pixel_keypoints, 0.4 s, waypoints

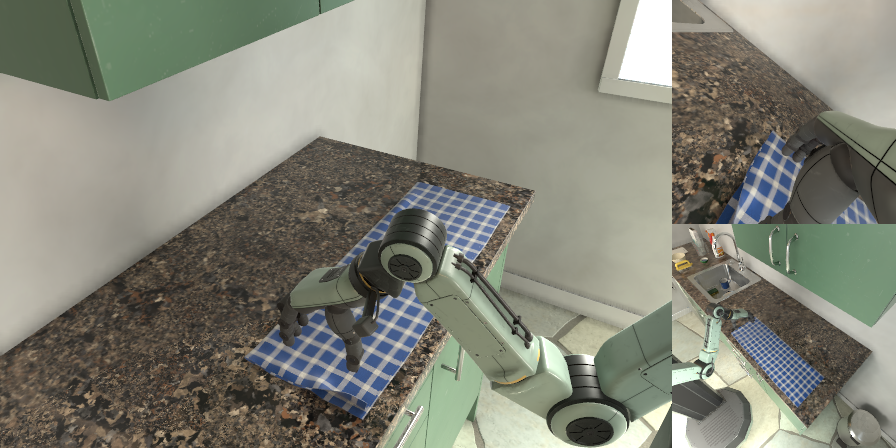R -21 187 815, 1 82 58, -86 -29 42, 91, tips 19 3 149, 27 113 151, 5 114 150, -16 114 146. Camera 681, -3 -82 -57

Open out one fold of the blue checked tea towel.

R493602493525712495463668494t500501500i500499500m500496500r500498500
